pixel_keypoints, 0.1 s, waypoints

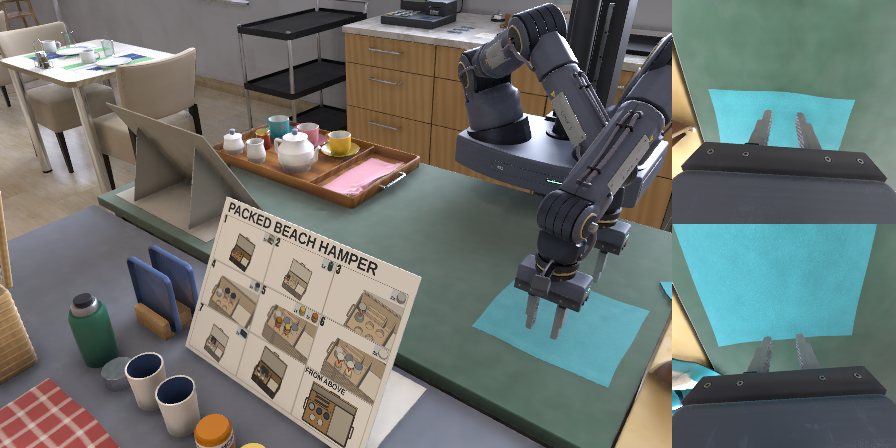R 502 95 1098, 3 86 51, -76 -31 57, 34. L 367 180 964, 3 86 51, -76 -31 57, 34. Base. Camera 711, -3 -86 -51

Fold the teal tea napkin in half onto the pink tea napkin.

R759500503759583504732568503 L716576503689648503719667504 B500500500
